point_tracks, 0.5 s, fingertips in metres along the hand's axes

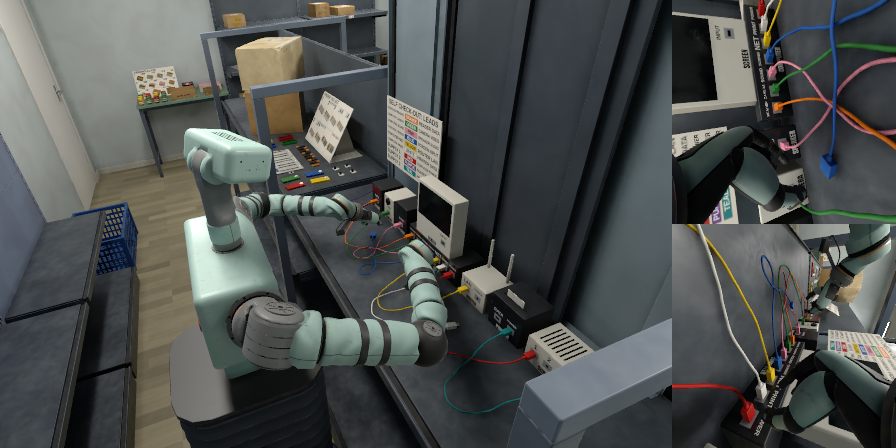R 294 127 1244, 71 45 55, -31 -49 81, 17, tips 12 19 104, 13 60 105, 6 36 62. L 135 -1 1511, 17 22 96, -98 -3 18, 21, tips 13 -16 104, 13 -62 105, 6 -37 62. Base. Camera 882, -7 -84 -53
0: (407.6, 248.5, 1.179)
1: (435.0, 268.4, 1.229)
2: (428.9, 261.3, 1.259)
3 thumb: (0.012, 0.019, 0.104)
4 index: (0.013, 0.060, 0.105)
5 middle: (0.006, 0.036, 0.062)
10: (368.7, 215.0, 1.396)
11: (366.1, 222.5, 1.515)
12: (377.1, 222.8, 1.507)
13 thumb: (0.013, -0.016, 0.104)
14 index: (0.013, -0.062, 0.105)
15 middle: (0.006, -0.037, 0.062)
base: (0.000, 0.000, 0.000)

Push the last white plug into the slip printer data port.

0: (411.6, 273.6, 1.096)
1: (442.2, 296.8, 1.135)
2: (437.2, 288.2, 1.166)
3 thumb: (0.013, 0.018, 0.104)
10: (368.7, 215.0, 1.395)
11: (366.2, 222.5, 1.514)
12: (377.1, 222.9, 1.507)
